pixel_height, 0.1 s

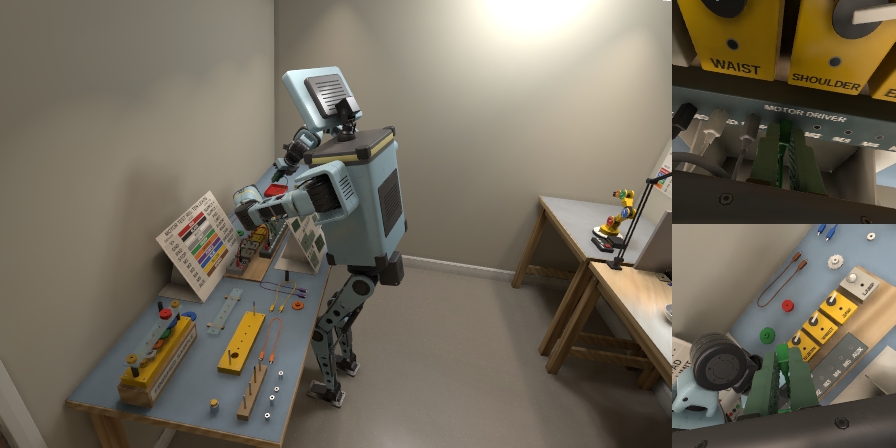R -229 700 1622, -54 81 22, 66 25 71, 11. L -226 929 1527, 52 84 -13, 23 0 97, 11. Base. Camera 995, 4 49 87, 100 -8 0

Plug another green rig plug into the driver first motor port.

R275178295500500500489 L273230067500500500510 B500500500
